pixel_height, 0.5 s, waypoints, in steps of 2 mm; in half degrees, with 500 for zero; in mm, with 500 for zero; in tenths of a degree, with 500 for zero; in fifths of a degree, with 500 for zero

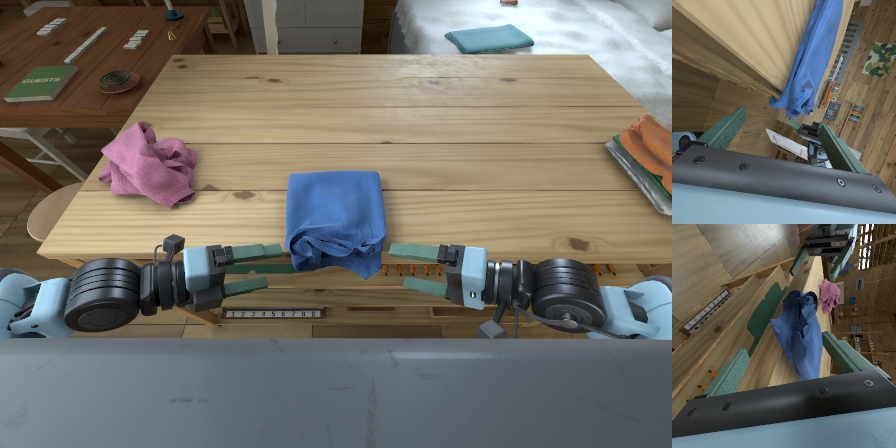R 119 412 167, -84 42 34, -39 -91 16, 102. L -120 412 166, 84 42 34, 39 -91 16, 102. Base. Head 0 58. Camera 1265, 0 85 53, 100 0 0

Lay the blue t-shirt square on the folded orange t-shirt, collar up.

R370262413500500500500 L298262413500500500500
